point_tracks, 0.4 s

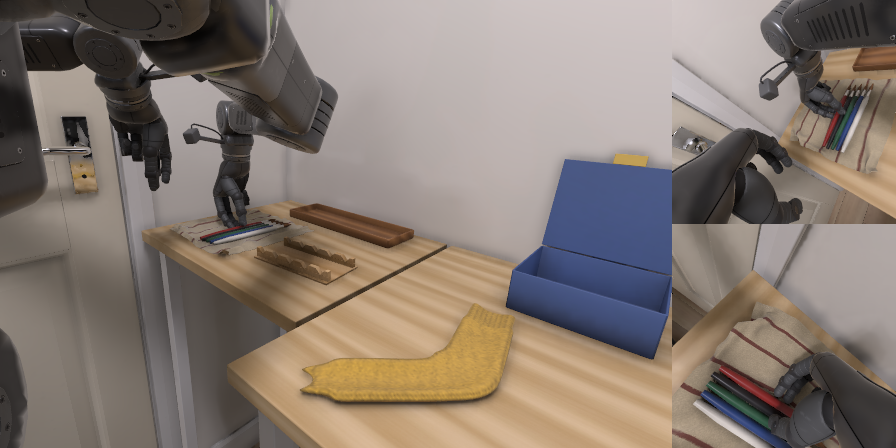R -217 -5 829, 34 94 -5, -65 28 70, 20, tips 15 29 125, 23 64 125, 6 65 125, -10 41 63, -21 40 57. L -300 -76 626, -4 95 30, 26 30 -92, 38, tips 15 -20 125, 24 -73 126, 6 -73 125, -10 -41 66, -22 -39 59. Base. Camera 273, 3 -95 -30
0: (219.3, 170.6, 0.835)
1: (241.3, 218.3, 0.815)
2: (232.8, 223.4, 0.843)
3: (0.015, 0.029, 0.125)
4: (0.023, 0.064, 0.125)
5: (0.006, 0.065, 0.125)
6: (-0.010, 0.041, 0.063)
7: (-0.021, 0.040, 0.057)
10: (147.9, 102.3, 0.590)
11: (152.9, 180.8, 0.599)
12: (159.1, 174.4, 0.653)
13: (0.015, -0.020, 0.125)
14: (0.024, -0.073, 0.126)
15: (0.006, -0.073, 0.125)
16: (-0.010, -0.041, 0.066)
17: (-0.022, -0.039, 0.059)
base: (0.000, 0.000, 0.000)

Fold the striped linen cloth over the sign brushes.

0: (230.9, 156.1, 0.826)
1: (248.8, 206.1, 0.804)
2: (241.2, 210.4, 0.840)
3: (0.015, 0.027, 0.125)
4: (0.024, 0.067, 0.126)
5: (0.007, 0.066, 0.125)
6: (-0.010, 0.041, 0.065)
7: (-0.021, 0.039, 0.059)
10: (154.1, 107.9, 0.595)
11: (157.5, 185.8, 0.603)
12: (166.4, 179.1, 0.658)
14: (0.024, -0.073, 0.125)
15: (0.006, -0.074, 0.125)
16: (-0.010, -0.040, 0.066)
17: (-0.021, -0.040, 0.058)
